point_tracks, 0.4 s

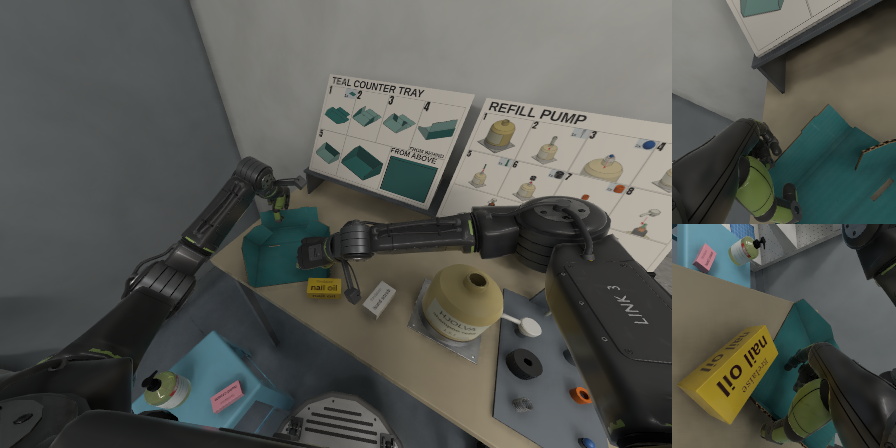R -53 107 627, 5 23 97, -99 11 2, 52, tips 15 1 124, 15 92 126, 7 43 74, -10 40 66, -21 39 59. L -166 -29 722, -1 77 63, -9 63 -77, 24, tips 16 -16 107, 18 -67 101, 6 -44 74, -10 -40 66, -22 -39 60. Base. Head 8 45. Camera 1339, 0 -71 -71
0: (309.4, 257.8, 0.510)
1: (328.9, 259.7, 0.626)
2: (303.5, 262.5, 0.628)
3: (0.015, 0.001, 0.124)
4: (0.015, 0.092, 0.126)
5: (0.007, 0.043, 0.074)
6: (-0.010, 0.040, 0.066)
7: (-0.021, 0.039, 0.059)
10: (277.9, 180.7, 0.647)
11: (281.6, 218.1, 0.706)
12: (285.2, 209.9, 0.739)
13: (0.016, -0.016, 0.107)
14: (0.018, -0.067, 0.101)
15: (0.006, -0.044, 0.074)
16: (-0.010, -0.040, 0.066)
17: (-0.022, -0.039, 0.060)
base: (0.000, 0.000, 0.000)
head: (0.138, 0.786)

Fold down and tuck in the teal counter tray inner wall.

0: (308.5, 261.6, 0.523)
1: (330.7, 262.9, 0.636)
2: (304.5, 266.4, 0.641)
3: (0.015, 0.001, 0.125)
4: (0.023, 0.103, 0.125)
10: (276.3, 178.2, 0.627)
11: (279.2, 217.2, 0.684)
12: (284.2, 209.0, 0.719)
14: (0.017, -0.069, 0.106)
16: (-0.010, -0.040, 0.067)
17: (-0.021, -0.039, 0.060)
head: (0.136, 0.786)
